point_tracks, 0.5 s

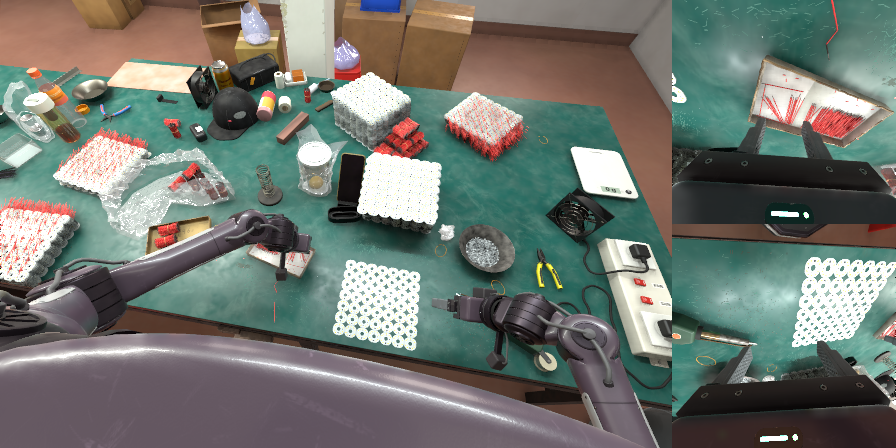R 283 192 710, -21 15 97, -97 -16 -19, 93. L -117 67 876, 5 21 98, -99 -12 8, 51. Base. Head 12 58. Camera 1567, 0 -53 -85
0: (491.6, 311.2, 0.595)
1: (476.5, 307.1, 0.721)
2: (433.5, 301.8, 0.700)
10: (285.8, 239.4, 0.758)
11: (282.6, 244.3, 0.878)
12: (306.7, 247.5, 0.873)
base: (0.000, 0.000, 0.000)
head: (0.210, 1.011)

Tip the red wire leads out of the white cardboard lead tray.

0: (527.3, 305.0, 0.596)
1: (514.4, 317.2, 0.708)
2: (469.5, 296.8, 0.713)
10: (285.7, 239.5, 0.758)
11: (282.6, 244.4, 0.878)
12: (306.6, 247.6, 0.873)
head: (0.208, 1.010)
